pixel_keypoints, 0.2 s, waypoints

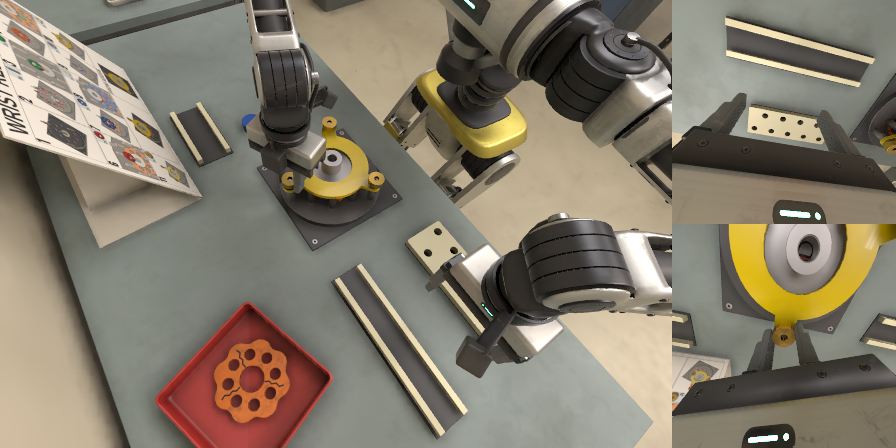R -82 -77 575, -9 46 88, 87 47 -16, 28. L 169 126 440, -8 45 89, -55 -76 34, 99. Base. Camera 566, 8 -45 -89

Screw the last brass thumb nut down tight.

R451361502451427501457438503 L672603500595584500654697500 B500500500
